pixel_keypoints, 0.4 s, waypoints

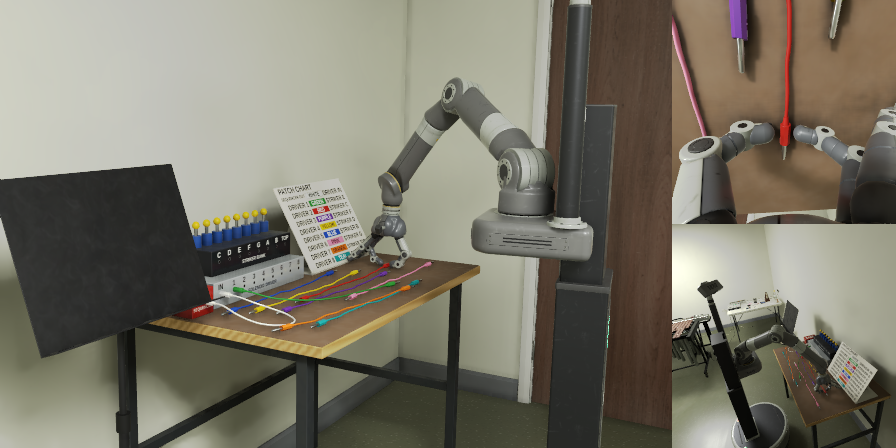R 167 138 2550, -7 98 19, -86 -16 48, 23, tips 0 -24 158, 30 122 159, 0 22 160, -30 122 159. Base. Camera 545, 1 -99 -16

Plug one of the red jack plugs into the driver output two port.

R552510500553564502545562499t500506501i500503497m500491500r500502498 B500500500
